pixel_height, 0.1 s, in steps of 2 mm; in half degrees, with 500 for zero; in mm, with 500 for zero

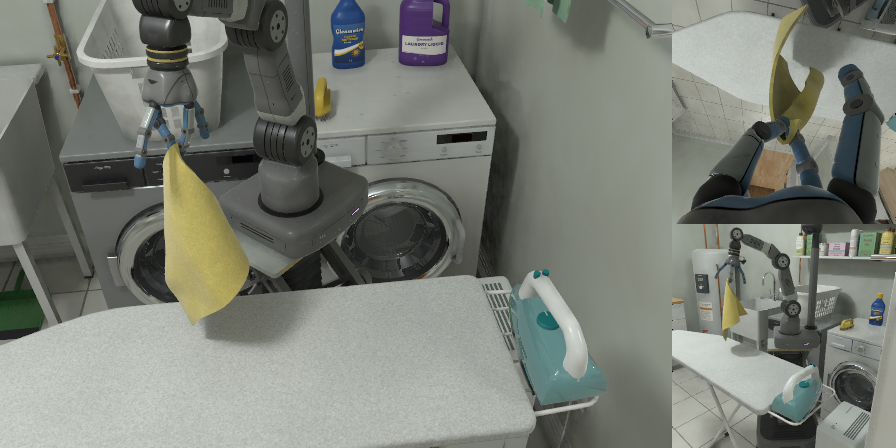R -268 542 910, -7 98 -18, 88 -3 -48, 0, tips 0 0 123, 75 0 121, 0 8 127, -75 0 122. Camera 1816, -2 61 79, 100 3 0

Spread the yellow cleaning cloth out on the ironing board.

R173146637500500500500t500515490i501500500m500473482r500500500
